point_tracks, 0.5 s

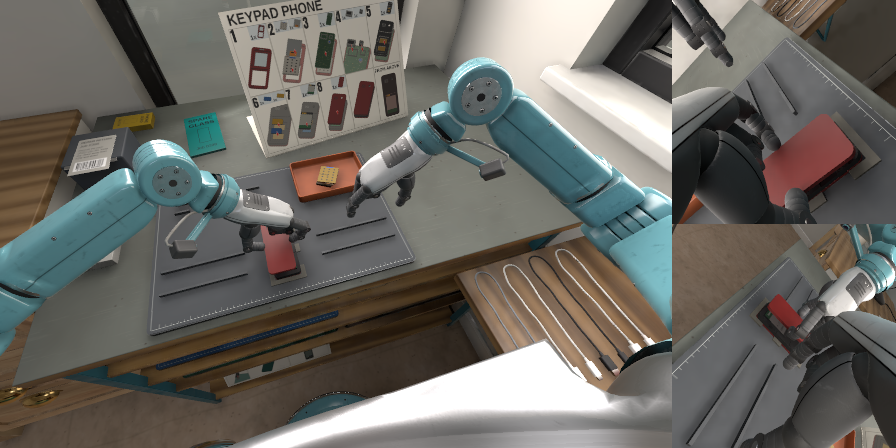R 70 -31 489, -3 49 87, -96 22 -16, 51, tips 15 1 124, 15 92 125, 6 43 74. L -107 39 517, -1 59 81, -96 23 -18, 27, tips 16 -18 107, 17 -75 108, 6 -45 64. Base. Camera 481, 0 -58 -81
0: (389.0, 157.5, 0.385)
1: (394.1, 200.8, 0.495)
2: (355.7, 209.7, 0.484)
3: (0.015, 0.001, 0.124)
4: (0.015, 0.092, 0.125)
5: (0.006, 0.043, 0.074)
10: (264.2, 201.7, 0.420)
11: (264.1, 247.5, 0.513)
12: (289.5, 241.2, 0.521)
13: (0.016, -0.018, 0.107)
14: (0.017, -0.075, 0.108)
15: (0.006, -0.045, 0.064)
base: (0.000, 0.000, 0.000)

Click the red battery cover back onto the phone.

0: (388.8, 157.6, 0.384)
1: (393.9, 201.0, 0.495)
2: (355.6, 209.7, 0.483)
3: (0.016, 0.001, 0.124)
10: (268.6, 205.6, 0.430)
11: (272.2, 248.9, 0.524)
12: (289.0, 244.7, 0.530)
13: (0.016, -0.029, 0.104)
14: (0.018, -0.064, 0.104)
15: (0.006, -0.045, 0.065)
